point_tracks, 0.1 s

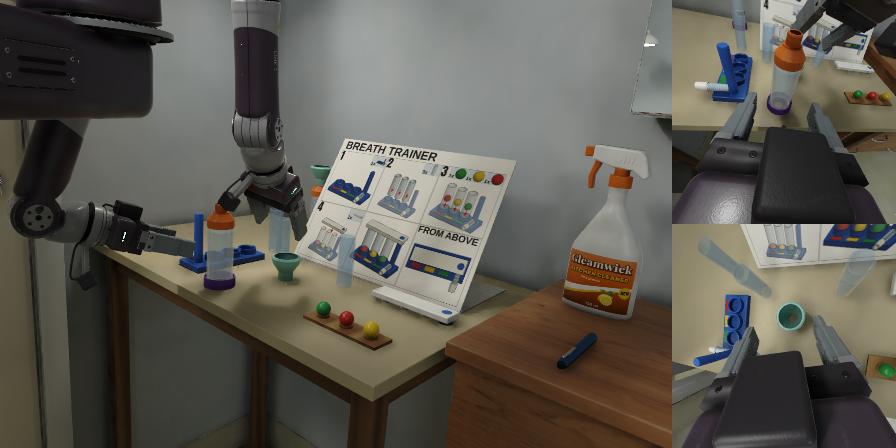R -103 -2 965, 8 66 75, 86 34 -39, 80. L -274 32 892, 72 21 66, 63 21 -75, 73. Base. Camera 344, 7 -97 -23
0: (268.3, 175.5, 0.875)
1: (258.2, 213.2, 0.984)
2: (301.7, 231.5, 0.946)
10: (105.2, 226.9, 0.813)
11: (187.0, 248.2, 0.857)
12: (165.3, 235.3, 0.927)
base: (0.000, 0.000, 0.000)

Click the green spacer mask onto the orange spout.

0: (271.9, 189.6, 0.883)
1: (259.7, 225.0, 0.992)
2: (309.1, 233.7, 0.970)
10: (105.6, 227.0, 0.813)
11: (187.3, 248.3, 0.858)
12: (165.6, 235.4, 0.928)
